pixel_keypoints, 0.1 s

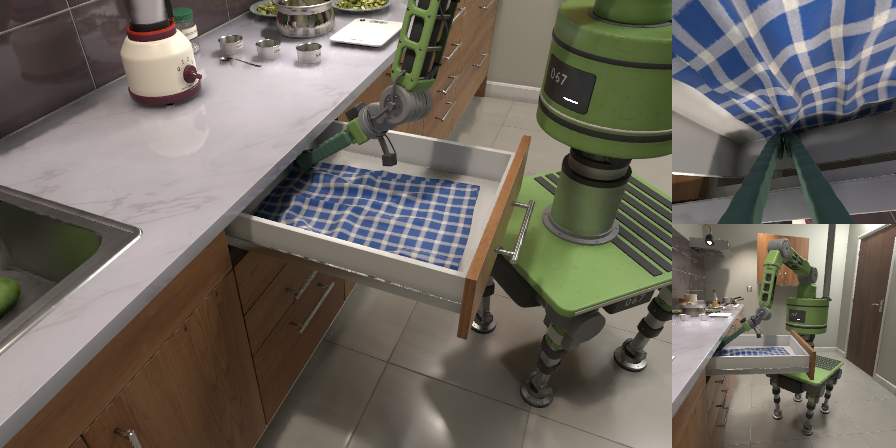R -64 -154 1253, -62 24 75, -57 51 -64, 1. Camera 1440, -4 -79 -61

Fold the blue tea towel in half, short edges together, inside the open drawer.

R505375510478397512470404509
